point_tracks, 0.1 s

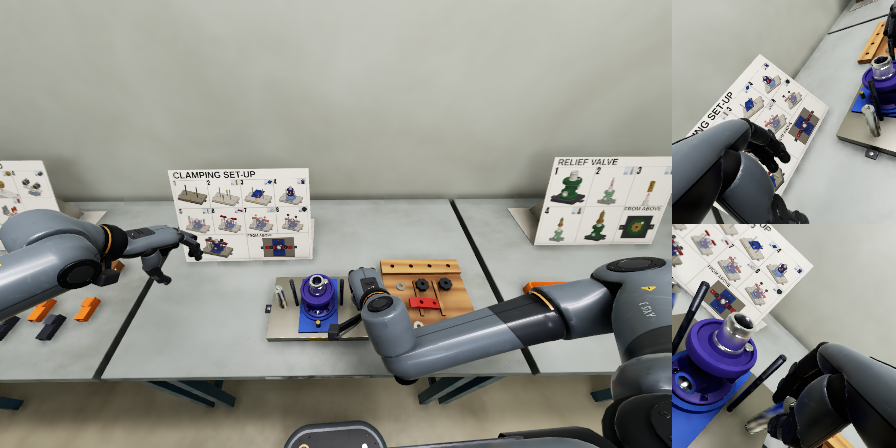R 54 177 617, 1 53 85, -14 -84 53, 13, tips 17 31 123, 25 59 124, 6 60 124, -14 42 57. L -346 93 550, 0 68 73, -47 64 -60, 57, tips 17 -10 124, 27 -84 125, 6 -84 125, -13 -40 67. Base. Head -4 47. Camera 688, 0 -68 -73
0: (360.4, 277.3, 0.516)
1: (358.0, 300.7, 0.609)
2: (355.6, 287.6, 0.626)
3: (0.017, 0.031, 0.123)
4: (0.025, 0.059, 0.124)
5: (0.006, 0.060, 0.124)
6: (-0.014, 0.042, 0.057)
10: (150.0, 228.7, 0.463)
11: (164.0, 278.3, 0.527)
12: (193.6, 252.4, 0.573)
13: (0.017, -0.010, 0.124)
14: (0.027, -0.084, 0.125)
15: (0.006, -0.084, 0.125)
16: (-0.013, -0.040, 0.067)
base: (0.000, 0.000, 0.000)
head: (-0.064, 0.819)

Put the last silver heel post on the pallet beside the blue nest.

0: (359.9, 272.5, 0.523)
1: (357.3, 296.4, 0.615)
2: (355.8, 288.7, 0.627)
3: (0.018, 0.053, 0.115)
4: (0.024, 0.048, 0.120)
5: (0.006, 0.050, 0.119)
6: (-0.013, 0.043, 0.056)
10: (149.9, 228.8, 0.462)
11: (163.9, 278.4, 0.527)
12: (193.5, 252.4, 0.573)
13: (0.017, -0.009, 0.124)
head: (-0.065, 0.819)
